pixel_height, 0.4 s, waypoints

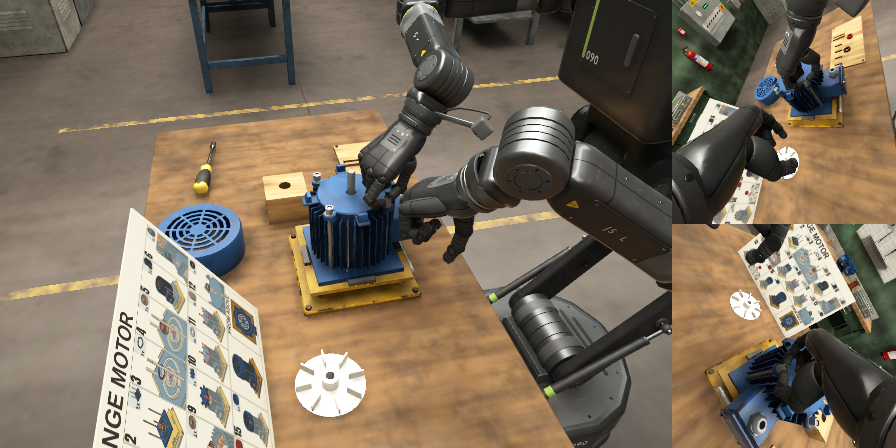R 75 520 681, -8 99 10, -77 0 -64, 1, tips 18 35 105, 18 58 108, 7 45 63, -10 43 56, -22 42 51. L 125 459 508, 0 100 0, 72 0 -69, 22, tips 15 -21 124, 15 -72 125, 6 -44 74, -10 -40 66, -21 -39 59. Base. Camera 702, -1 64 77, 100 1 0

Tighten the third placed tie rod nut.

R383202182500507500499t500505498i501493496m500500500r500499501l501499500 L432244243500500500499t500500500i500499500m500500500r500500500l500500500 B500500500
